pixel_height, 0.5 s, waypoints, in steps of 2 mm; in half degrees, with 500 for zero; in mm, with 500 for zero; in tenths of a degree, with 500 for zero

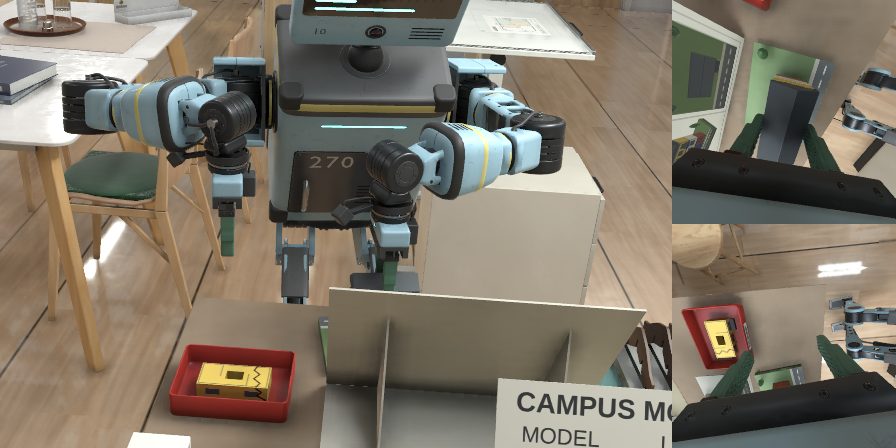R -147 639 1293, 0 100 0, -10 0 100, 88. L 119 695 1259, 0 100 0, -11 0 99, 55. Base. Camera 1568, 2 43 90, 100 -5 0

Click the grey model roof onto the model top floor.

R227235465 L384285433500500500489 B500500500
